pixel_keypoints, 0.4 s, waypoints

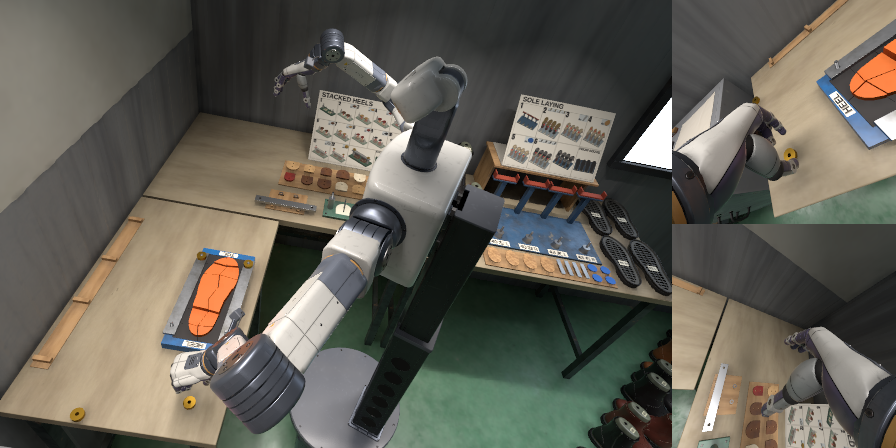R -141 -406 1329, -16 72 68, -89 -41 22, 96, tips 15 -12 123, 21 106 124, 4 106 125, -13 107 122, -28 104 102. L -341 372 985, -16 71 68, 99 16 7, 27, tips 15 -17 124, 15 -77 126, 6 -43 74, -10 -40 66, -21 -39 59. Camera 1066, 16 -72 -68

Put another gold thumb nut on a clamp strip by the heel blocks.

R459257500 L349721501364756502343755498t500500500i500500500m500500500r500500500l500500500
